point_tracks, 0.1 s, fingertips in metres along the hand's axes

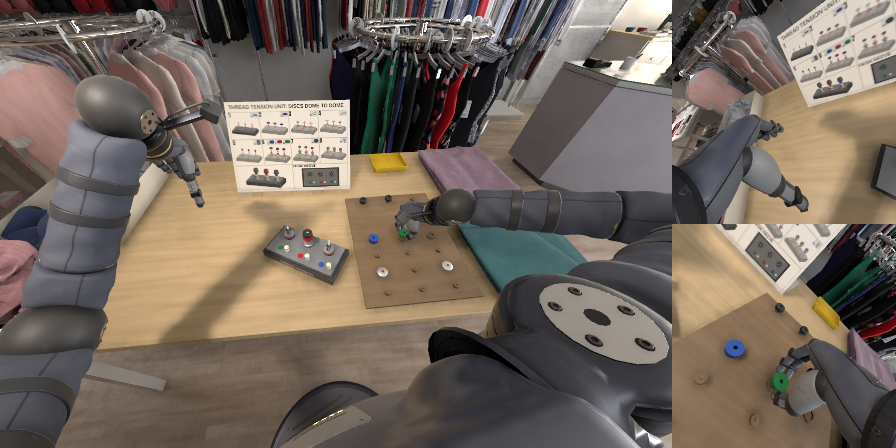R 203 24 663, 0 67 74, -24 -72 65, 23, tips 15 28 124, 24 66 126, 6 65 125, -10 41 61, -21 40 55. L -305 -84 489, 0 67 74, 47 65 -59, 96, tips 15 12 123, 21 -106 124, 4 -106 125, -13 -107 122, -28 -104 102. Base. Camera 543, 0 -67 -74
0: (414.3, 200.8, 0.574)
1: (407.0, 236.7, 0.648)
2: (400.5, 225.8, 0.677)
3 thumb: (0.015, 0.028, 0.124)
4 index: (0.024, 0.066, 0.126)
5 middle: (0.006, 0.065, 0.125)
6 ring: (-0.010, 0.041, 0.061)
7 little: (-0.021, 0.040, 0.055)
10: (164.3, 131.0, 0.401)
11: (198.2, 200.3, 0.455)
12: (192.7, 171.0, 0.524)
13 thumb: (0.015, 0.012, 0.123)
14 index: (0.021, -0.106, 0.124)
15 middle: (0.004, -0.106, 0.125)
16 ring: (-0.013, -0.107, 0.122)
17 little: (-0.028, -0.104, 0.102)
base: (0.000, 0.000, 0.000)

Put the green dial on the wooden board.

0: (414.0, 201.7, 0.576)
1: (406.5, 236.9, 0.652)
2: (400.5, 226.9, 0.678)
3 thumb: (0.015, 0.029, 0.124)
4 index: (0.024, 0.066, 0.125)
5 middle: (0.006, 0.063, 0.124)
6 ring: (-0.010, 0.041, 0.062)
7 little: (-0.021, 0.039, 0.056)
10: (164.4, 131.0, 0.401)
11: (198.2, 200.3, 0.455)
12: (192.8, 171.0, 0.524)
